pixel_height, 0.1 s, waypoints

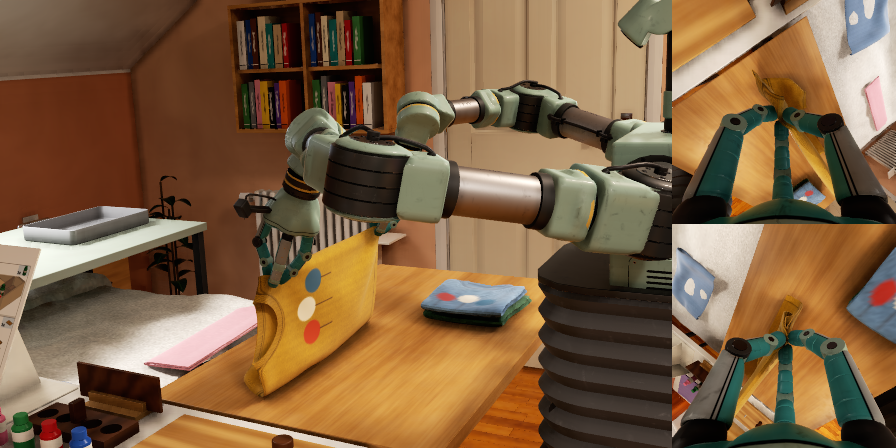R 68 345 1577, -34 92 20, 80 39 -45, 6, tips 0 -7 145, 10 8 147, -10 8 147. L -117 344 1249, -35 92 19, -80 -40 45, 7, tips 0 7 145, 11 -9 147, -10 -9 147. Base. Camera 558, -1 21 98, 100 5 0

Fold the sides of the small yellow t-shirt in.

R379226212500500500494t500506497i501497500m500498500 L275275212500500499493t500495497i499503500m500504500 B500500501
